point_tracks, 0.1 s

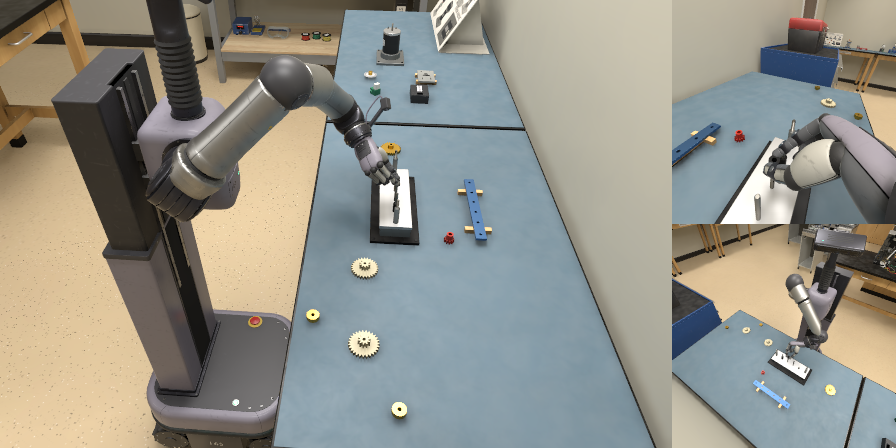R 134 -99 1122, 68 60 42, -9 64 -76, 2, tips 13 28 105, 14 48 106, 5 37 58, -8 35 51. Base. Camera 770, 0 -75 -66
0: (359.6, 143.2, 1.071)
1: (394.6, 176.1, 1.131)
2: (394.6, 181.8, 1.114)
3: (0.013, 0.028, 0.105)
4: (0.014, 0.048, 0.106)
5: (0.005, 0.037, 0.058)
6: (-0.008, 0.035, 0.051)
base: (0.000, 0.000, 0.000)

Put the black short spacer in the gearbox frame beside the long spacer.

0: (359.6, 144.9, 1.074)
1: (394.6, 177.9, 1.133)
2: (394.6, 183.0, 1.117)
3: (0.013, 0.033, 0.103)
4: (0.015, 0.042, 0.104)
5: (0.005, 0.037, 0.057)
